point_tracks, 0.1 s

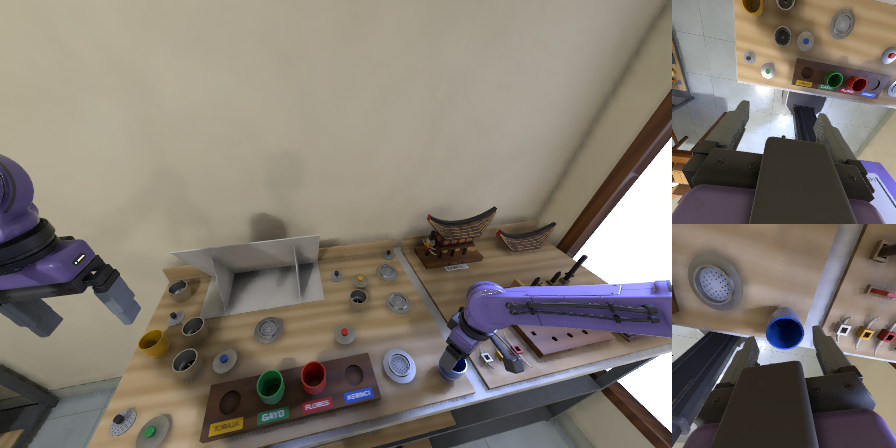R 306 329 586, 0 81 59, 83 -32 45, 78. L -356 135 335, 0 81 58, 98 -10 14, 94. Base. Camera 716, 0 -81 -58
0: (472.7, 327.3, 0.516)
1: (444.1, 365.0, 0.564)
2: (467.2, 342.5, 0.608)
10: (23.3, 255.5, 0.265)
11: (132.0, 310.3, 0.343)
12: (42.2, 323.1, 0.327)
base: (0.000, 0.000, 0.000)

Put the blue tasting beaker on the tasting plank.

0: (469.2, 333.0, 0.533)
1: (441.8, 369.6, 0.580)
2: (464.5, 347.4, 0.625)
10: (23.2, 255.3, 0.265)
11: (132.0, 310.1, 0.343)
12: (42.1, 322.9, 0.327)
